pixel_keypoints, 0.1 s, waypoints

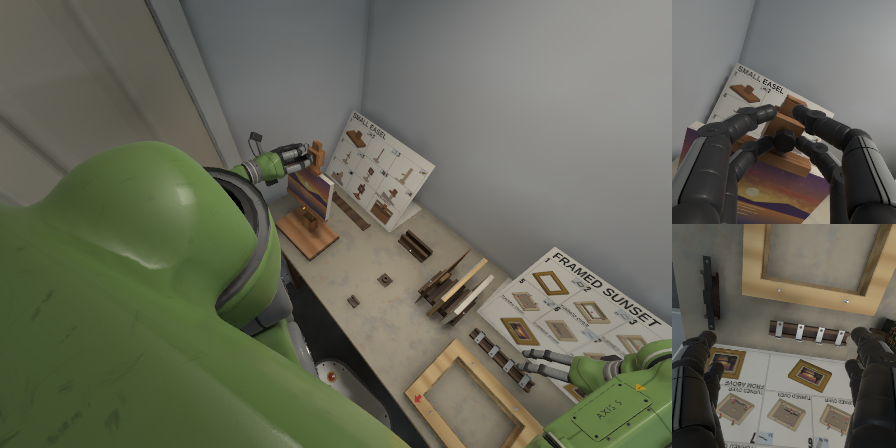R 496 358 569, 0 57 82, -75 -55 38, 126, tips 18 -74 147, 18 74 147, -18 74 147, -18 -74 147. L -94 -202 733, 73 -45 52, 66 27 -70, 14, tips 19 15 147, 18 -15 147, -18 -17 148, -18 19 148. Base. Head 42 55. Camera 853, 0 -57 -82

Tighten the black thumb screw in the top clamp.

R767734501i500500500 L433418495474405507465389485i500500500m500505498r500489497 B500500500 E497500
